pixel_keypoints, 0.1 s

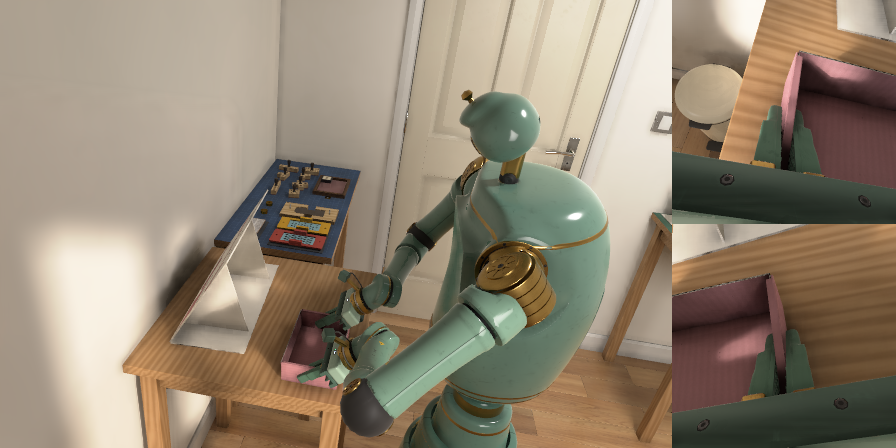R -41 264 1399, -80 45 39, 16 -46 87, 6. L -75 355 1217, -81 45 37, 16 -45 88, 7. Base. Camera 910, 9 -88 -46

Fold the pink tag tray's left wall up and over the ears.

R520620502483648504485642499 L508699503469718505466733500
